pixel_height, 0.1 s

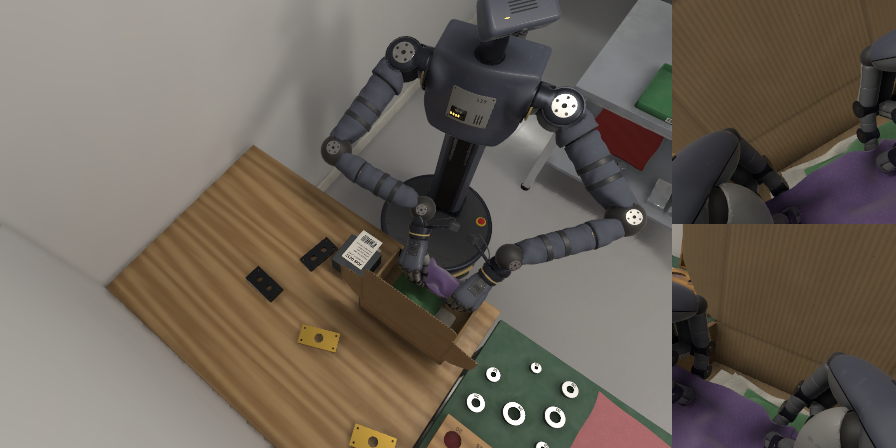R 195 1286 441, 24 88 -41, -55 -22 -81, 0, tips 17 38 123, 17 53 124, 7 45 64, -10 43 57, -22 42 51. L 269 1286 380, -30 95 -2, 66 22 72, 0, tips 15 -39 123, 17 -54 124, 7 -45 63, -10 -43 56, -22 -42 51. Base. Camera 1386, -4 89 44, 100 5 0

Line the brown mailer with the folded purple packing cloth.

R417286088500500500500t499505499i500496499m500500500r500500500l500500500 L445306087500500500500t502489496i502512495m500500500r500500500l500500500 B500500500
